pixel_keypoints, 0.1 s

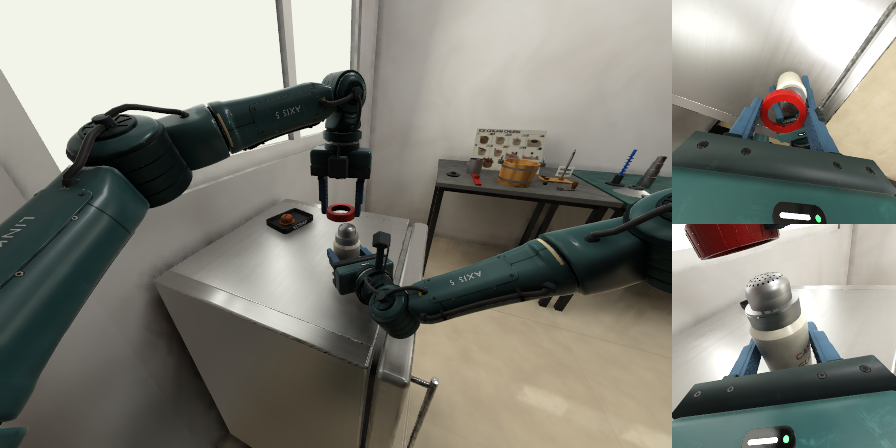R 21 64 522, -32 -32 89, 95 -15 29, 60. L 11 -32 469, 0 88 47, 98 9 -17, 59. Base. Camera 1208, 0 -88 -47

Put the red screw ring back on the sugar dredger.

R531581499494543502521535497 L511397498526487500494482497 B500500500
